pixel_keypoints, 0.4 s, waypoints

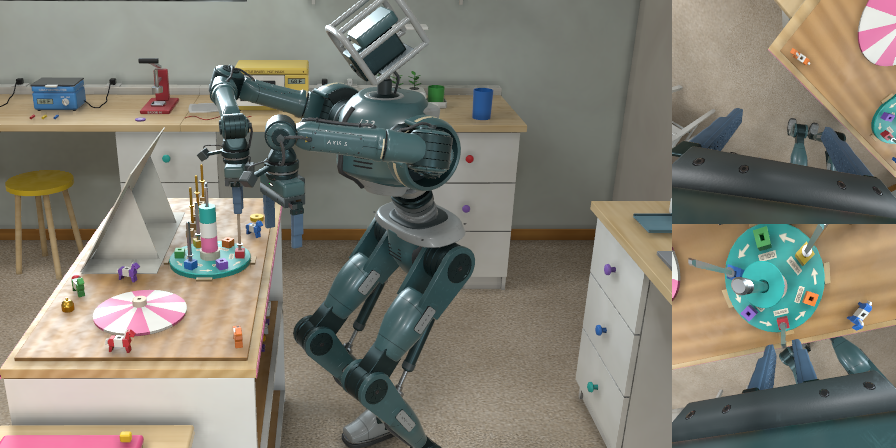R -247 -44 2029, 1 93 37, -1 -37 93, 24. L -108 15 1636, 0 93 38, -51 -33 80, 110. Base. Camera 887, 0 -93 -38

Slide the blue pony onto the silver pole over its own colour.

R404389559406458554416449555 L445427500 B500500500
